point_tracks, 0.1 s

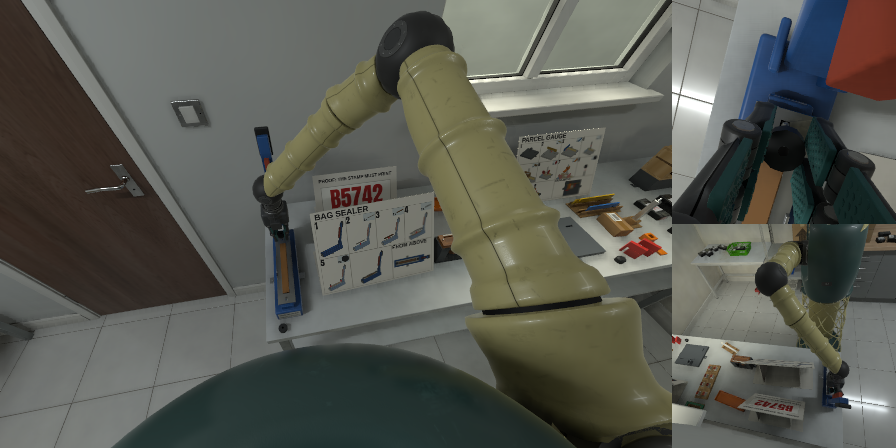R -197 31 926, -3 55 83, 98 -14 12, 23. Base. Head -8 49. Camera 850, 0 -65 -76
0: (273.9, 211.8, 0.827)
1: (273.5, 232.5, 0.924)
2: (285.7, 230.8, 0.929)
base: (0.000, 0.000, 0.000)
head: (-0.132, 0.856)

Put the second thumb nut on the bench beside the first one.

0: (274.1, 216.5, 0.795)
1: (274.3, 237.3, 0.892)
2: (285.7, 235.7, 0.897)
head: (-0.134, 0.854)
